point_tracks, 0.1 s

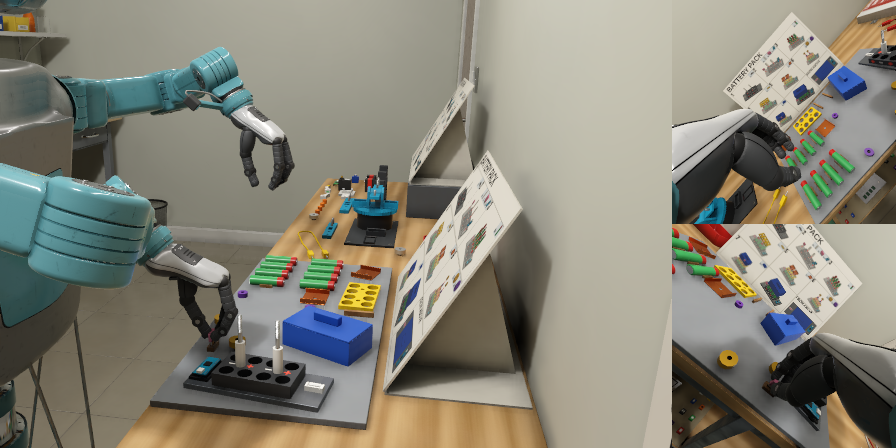R -182 154 881, 10 96 27, 99 -6 -16, 1, tips 15 39 124, 24 54 125, 6 55 125. L -133 -81 1120, -2 96 29, -96 -11 27, 23, tips 15 -28 124, 24 -66 126, 6 -66 125. Camera 442, 2 -96 -28
0: (197.5, 250.6, 0.849)
1: (203.9, 328.4, 0.882)
2: (217.2, 328.0, 0.879)
3: (0.015, 0.039, 0.124)
4: (0.024, 0.054, 0.125)
5: (0.006, 0.055, 0.125)
10: (262.9, 114.5, 1.086)
11: (252.8, 178.6, 1.126)
12: (274.3, 180.6, 1.114)
13: (0.015, -0.028, 0.124)
14: (0.024, -0.066, 0.126)
15: (0.006, -0.066, 0.125)

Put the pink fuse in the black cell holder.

0: (201.6, 236.6, 0.835)
1: (208.1, 316.1, 0.869)
2: (221.6, 315.2, 0.867)
3: (0.018, 0.059, 0.116)
4: (0.021, 0.044, 0.121)
5: (0.005, 0.046, 0.121)
10: (262.8, 114.5, 1.085)
11: (252.8, 178.5, 1.126)
12: (274.2, 180.5, 1.114)
13: (0.015, -0.027, 0.124)
15: (0.006, -0.065, 0.125)
